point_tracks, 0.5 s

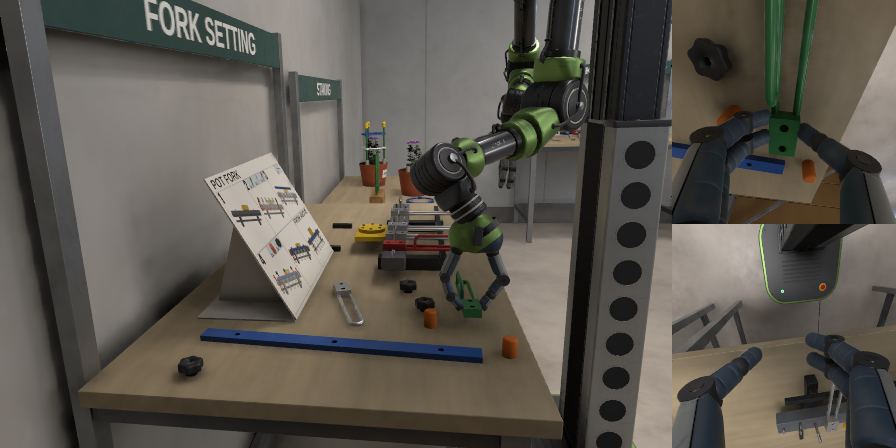R 496 -124 1506, -8 98 16, -15 15 -98, 45, tips 0 -32 146, 12 30 147, -12 31 146. L 234 133 882, -5 100 8, 99 6 -16, 24, tips 0 21 144, 12 -21 146, -12 -20 146. Base. Camera 396, -4 -97 -24
0: (507.8, 140.3, 1.486)
1: (500.6, 180.4, 1.538)
2: (504.3, 182.0, 1.474)
3: (0.000, -0.032, 0.146)
4: (0.012, 0.030, 0.147)
5: (-0.012, 0.031, 0.146)
10: (474.6, 231.2, 0.872)
11: (483.0, 301.0, 0.878)
12: (456.8, 298.9, 0.885)
13: (0.000, 0.021, 0.144)
14: (0.012, -0.021, 0.146)
15: (-0.012, -0.020, 0.146)
base: (0.000, 0.000, 0.000)

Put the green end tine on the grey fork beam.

0: (508.0, 140.3, 1.487)
1: (500.7, 180.5, 1.539)
2: (504.5, 182.0, 1.474)
4: (0.012, 0.031, 0.147)
5: (-0.012, 0.030, 0.146)
10: (465.8, 164.2, 0.929)
11: (461.0, 230.0, 0.938)
12: (445.6, 226.8, 0.950)
13: (0.000, 0.001, 0.136)
14: (0.012, -0.004, 0.140)
15: (-0.012, -0.003, 0.140)
